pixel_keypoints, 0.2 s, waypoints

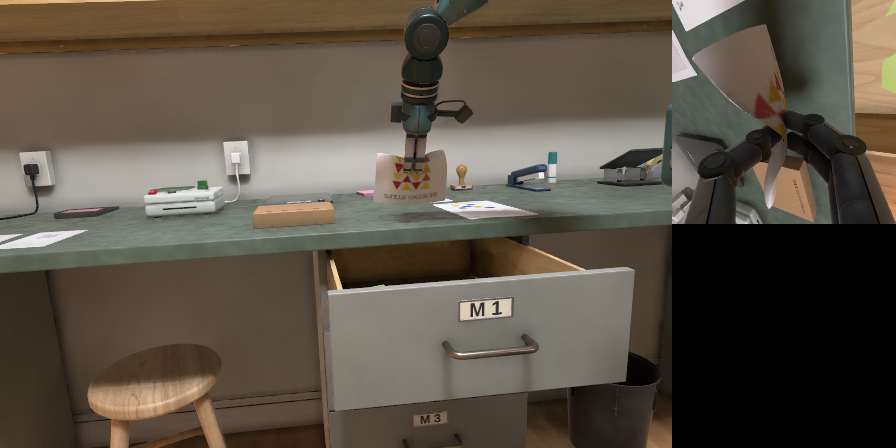R 139 -108 769, 2 79 61, -9 61 -79, 0, tips 0 -7 121, 10 5 122, -10 5 122. Camera 336, -5 -98 -18

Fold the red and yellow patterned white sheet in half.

R577306525573400509573407508t500502499i500499500m500499500
